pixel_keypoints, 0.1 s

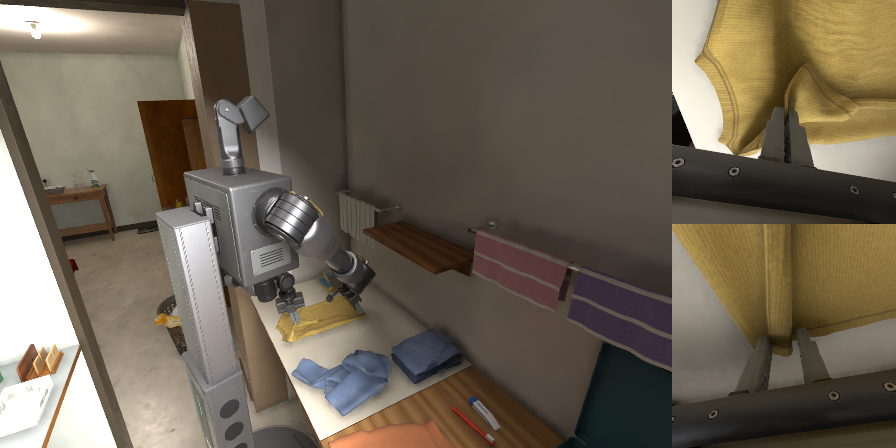R 100 381 1474, 42 78 46, -44 -27 86, 29. L -167 406 1383, 20 90 40, 96 -27 11, 3. Base. Camera 874, -5 -94 -33

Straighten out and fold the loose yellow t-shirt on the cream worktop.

R510598500524629501519621501 L452608500463640501456645500
